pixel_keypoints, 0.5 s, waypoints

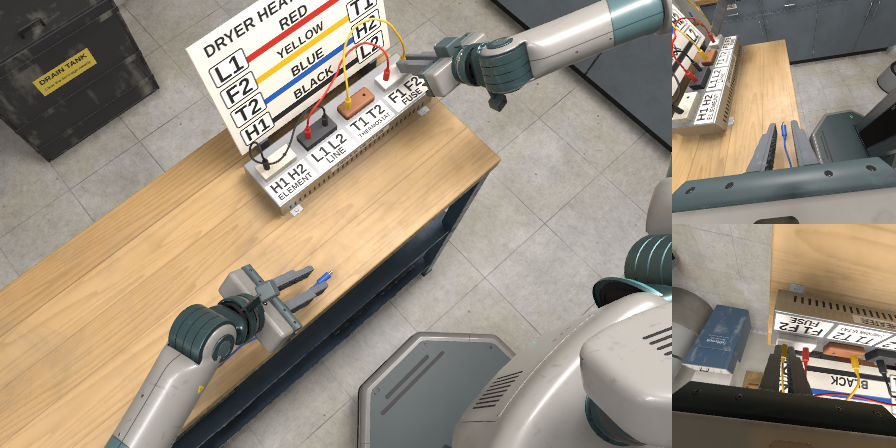R 140 -314 1087, -49 -25 83, -73 64 -23, 11. L -40 99 957, 53 -20 82, 66 71 -26, 27. Base. Camera 1008, 0 -34 -94

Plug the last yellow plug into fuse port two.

R608266512572261510565269513 L432616501484597500467568501 B500501500
